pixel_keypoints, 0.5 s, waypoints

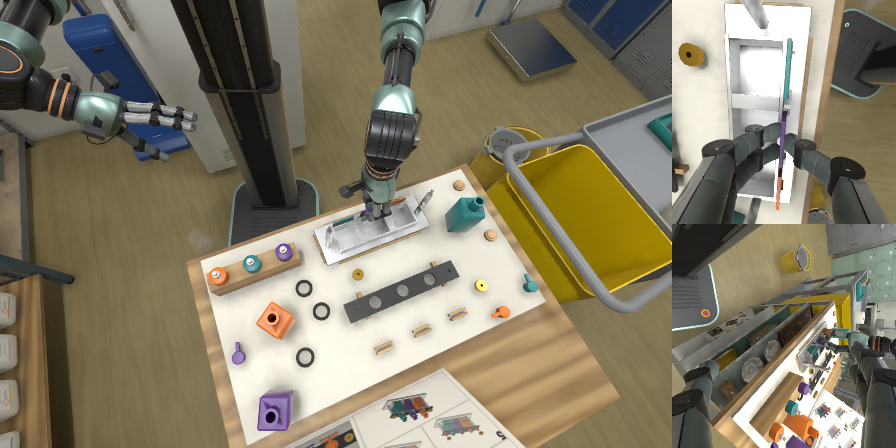R -316 -163 588, 72 21 66, 69 -29 -66, 126, tips 0 -75 146, 12 74 147, -12 74 147. L 79 -37 689, -3 44 90, -40 -83 39, 0, tips 0 7 145, 12 -9 146, -12 -9 146. Base. Camera 692, 5 -38 -92

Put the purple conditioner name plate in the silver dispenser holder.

R261332500t500500500i500500500m500500500 L540432512530471510534482511t500485492i500512495m500511496 B500500500
